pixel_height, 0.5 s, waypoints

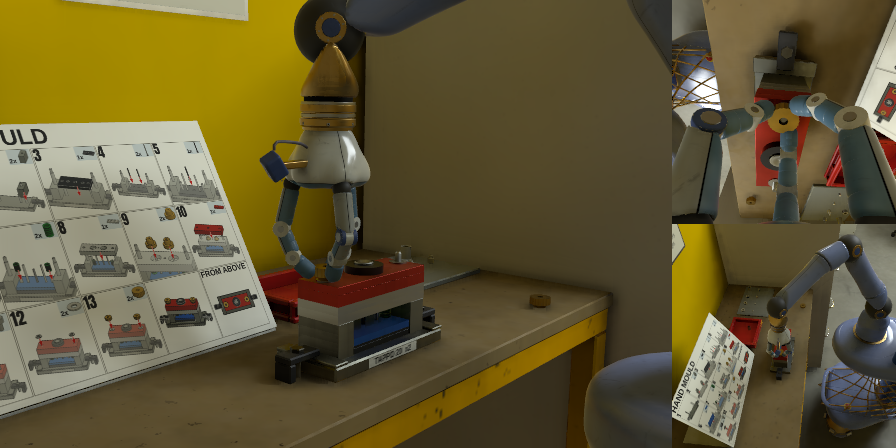R -9 180 813, -1 100 0, -41 0 91, 22, tips 0 -19 146, 18 4 146, -14 14 146. Base. Camera 295, 0 16 99, 100 -1 0

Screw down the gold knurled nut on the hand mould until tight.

R325263117500492501493t500500500i498501500m499498500 B500500500
